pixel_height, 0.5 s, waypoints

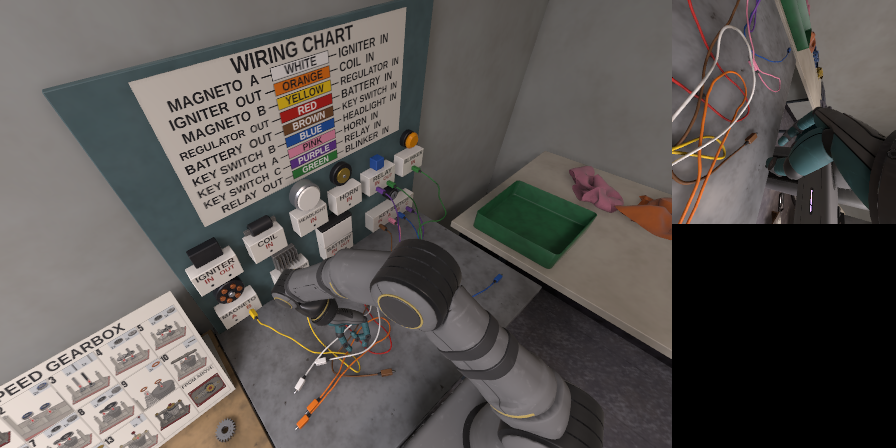R -8 679 311, 13 89 -44, 96 -1 27, 13, tips 13 22 104, 13 57 105, 5 37 63. Base. Camera 800, -6 69 72, 100 8 0

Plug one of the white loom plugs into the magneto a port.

R319361113470564501500t500500500i500500500m500500500 B500501500
